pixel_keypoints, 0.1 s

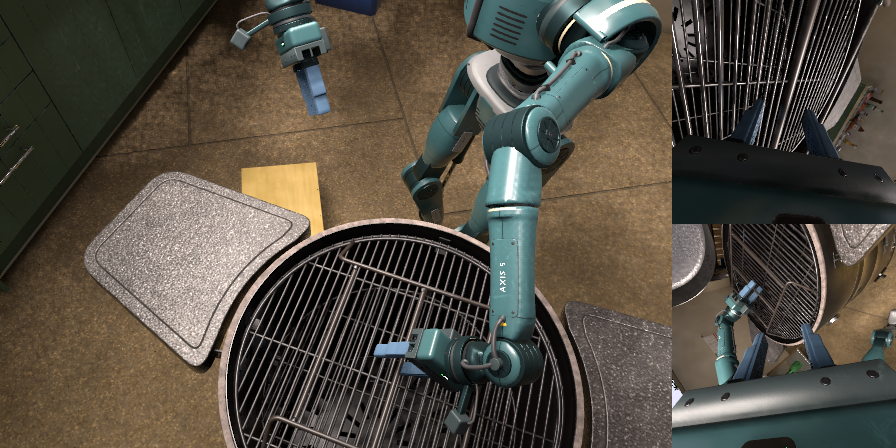R -29 -188 870, 29 92 25, -29 -17 94, 45. L 93 217 862, -67 17 73, -66 -58 -47, 51. Camera 1874, 0 -53 -85

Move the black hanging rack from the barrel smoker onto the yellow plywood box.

R458211500 L619702500551694511563708489
